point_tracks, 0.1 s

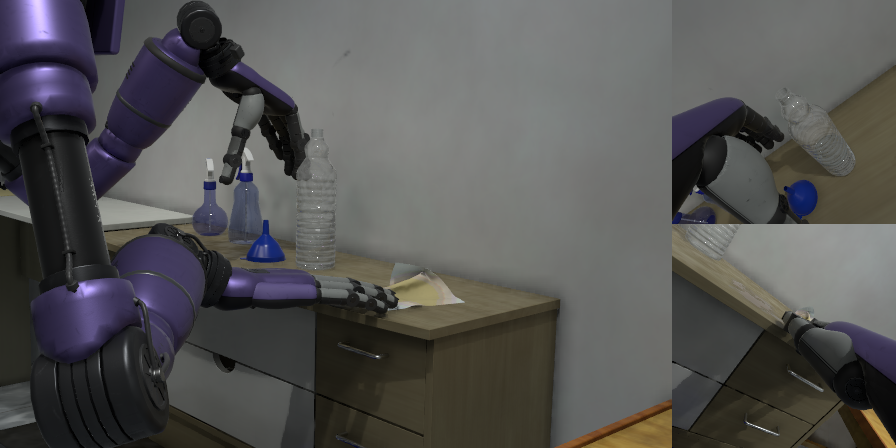R -55 241 1576, 35 88 34, 80 -46 38, 53, tips 97 182 130, 47 252 169, 7 270 177, -31 254 170, -70 215 149. L -148 -110 1924, -2 99 14, -75 8 -66, 168, tips 26 18 216, 37 -182 218, 7 -183 219, -22 -184 213, -49 -181 180. Camera 1123, 2 -99 -14
0: (278.0, 303.2, 1.536)
1: (286.1, 372.6, 1.562)
2: (320.3, 350.7, 1.590)
3: (0.097, 0.182, 0.130)
4: (0.047, 0.252, 0.169)
5: (0.007, 0.270, 0.177)
6: (-0.031, 0.254, 0.170)
7: (-0.070, 0.215, 0.149)
10: (265.8, 114.3, 1.907)
11: (228.9, 173.1, 1.862)
12: (299.6, 169.3, 1.986)
13: (0.026, 0.018, 0.216)
14: (0.037, -0.182, 0.218)
15: (0.007, -0.183, 0.219)
16: (-0.022, -0.184, 0.213)
17: (-0.049, -0.181, 0.180)

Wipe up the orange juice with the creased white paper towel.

0: (264.4, 302.3, 1.545)
1: (272.2, 371.3, 1.571)
2: (305.5, 350.6, 1.599)
4: (0.047, 0.250, 0.170)
5: (0.007, 0.267, 0.180)
6: (-0.032, 0.253, 0.171)
7: (-0.069, 0.215, 0.149)
10: (265.8, 114.4, 1.907)
11: (228.9, 173.3, 1.862)
12: (299.6, 169.3, 1.986)
